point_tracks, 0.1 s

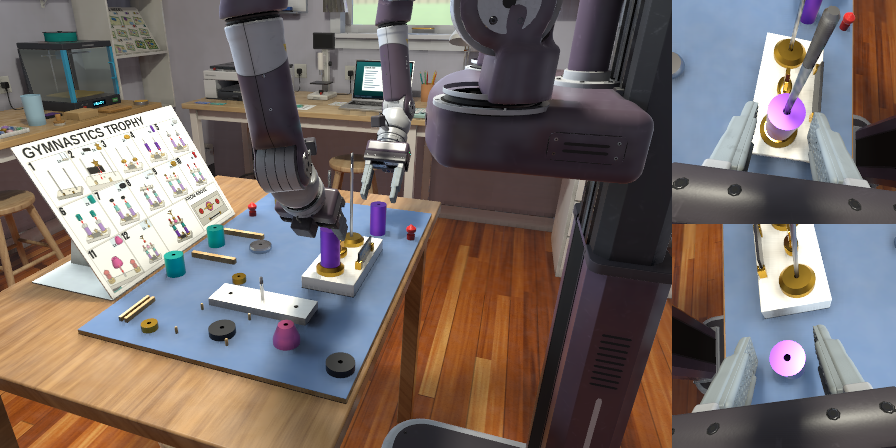R 94 -65 1063, -24 92 -32, -94 -14 31, 54. L -17 8 843, 24 38 90, 94 14 -31, 49. Base. Camera 471, 0 -92 -40
0: (388.8, 145.9, 1.102)
1: (394.4, 195.2, 1.052)
2: (361.5, 191.3, 1.074)
10: (304.9, 198.6, 0.735)
11: (343.7, 230.5, 0.832)
12: (306.7, 225.0, 0.853)
base: (0.000, 0.000, 0.000)

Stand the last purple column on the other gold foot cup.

0: (388.7, 145.9, 1.102)
1: (394.3, 195.3, 1.052)
2: (361.4, 191.3, 1.074)
10: (291.8, 198.2, 0.716)
11: (338.2, 231.6, 0.811)
12: (290.1, 224.6, 0.837)
base: (0.000, 0.000, 0.001)
